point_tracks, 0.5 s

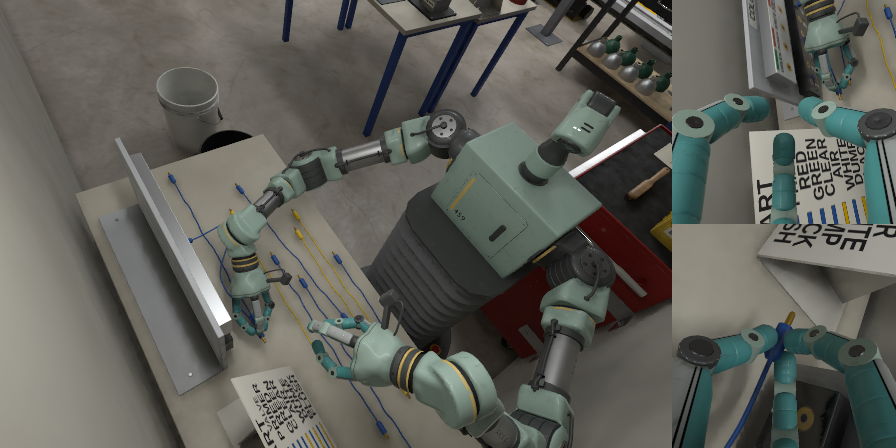R -184 248 929, 15 97 18, -60 23 -77, 10, tips 0 -14 146, 8 4 144, -13 8 147. L -24 183 655, -78 -13 62, 61 -42 67, 25, tips 0 21 146, 18 -10 147, -18 -10 146. Base. Camera 1018, 20 -53 -83
0: (247.8, 279.5, 0.908)
1: (262.0, 324.8, 0.941)
2: (252.6, 330.2, 0.918)
3: (0.000, -0.014, 0.146)
4: (0.008, 0.004, 0.144)
5: (-0.013, 0.008, 0.147)
10: (381.8, 357.3, 0.581)
11: (329.1, 324.4, 0.670)
12: (312.0, 340.9, 0.639)
13: (0.000, 0.021, 0.146)
14: (0.018, -0.010, 0.147)
15: (-0.018, -0.010, 0.146)
base: (0.000, 0.000, 0.000)

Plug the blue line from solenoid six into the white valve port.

0: (260.0, 255.7, 0.885)
1: (255.2, 306.9, 0.899)
2: (247.8, 307.6, 0.885)
3: (0.000, -0.011, 0.145)
4: (0.007, 0.004, 0.145)
5: (-0.008, 0.004, 0.145)
10: (381.9, 356.6, 0.581)
11: (329.3, 323.9, 0.670)
12: (312.1, 340.4, 0.640)
14: (0.019, -0.011, 0.147)
15: (-0.018, -0.011, 0.146)
